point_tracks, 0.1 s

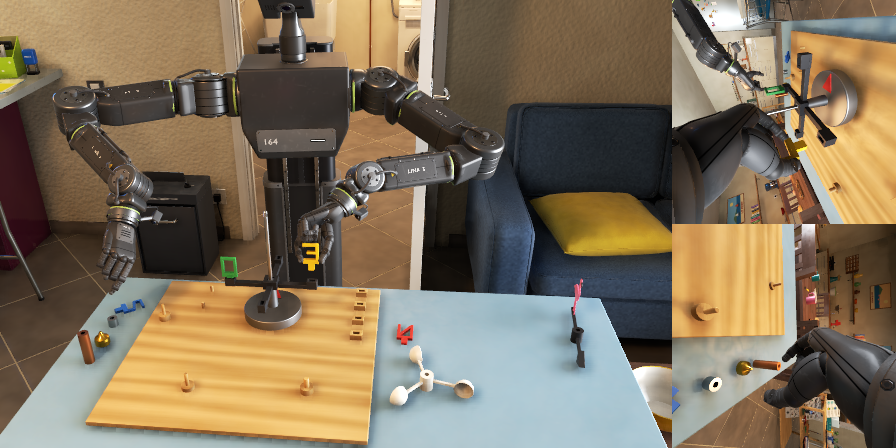R -449 115 1251, -48 87 15, 48 40 -78, 30, tips 12 10 105, 12 68 105, 6 37 62, -8 33 56, -17 33 50. L -49 67 1259, -8 91 -41, 99 4 -11, 16, tips 13 -20 104, 13 -60 105, 6 -36 55, -8 -34 50, -18 -33 45. Base. Camera 797, -2 -88 -47
0: (135.1, 228.8, 1.232)
1: (106.7, 275.1, 1.270)
2: (111.8, 287.0, 1.231)
3: (0.012, 0.010, 0.105)
4: (0.012, 0.068, 0.105)
5: (0.006, 0.037, 0.062)
6: (-0.008, 0.033, 0.056)
7: (-0.017, 0.033, 0.050)
10: (315.8, 202.7, 1.308)
11: (319.3, 257.0, 1.257)
12: (301.6, 256.2, 1.261)
13: (0.013, -0.020, 0.104)
14: (0.013, -0.060, 0.105)
15: (0.006, -0.036, 0.055)
16: (-0.008, -0.034, 0.050)
17: (-0.018, -0.033, 0.045)
base: (0.000, 0.000, 0.000)

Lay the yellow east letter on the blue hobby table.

0: (135.4, 229.0, 1.233)
1: (107.0, 275.3, 1.270)
2: (112.1, 287.2, 1.231)
5: (0.006, 0.036, 0.062)
10: (315.6, 201.0, 1.306)
11: (315.4, 255.0, 1.256)
12: (305.2, 254.6, 1.258)
13: (0.014, -0.026, 0.103)
14: (0.014, -0.053, 0.103)
16: (-0.008, -0.034, 0.049)
17: (-0.017, -0.033, 0.045)
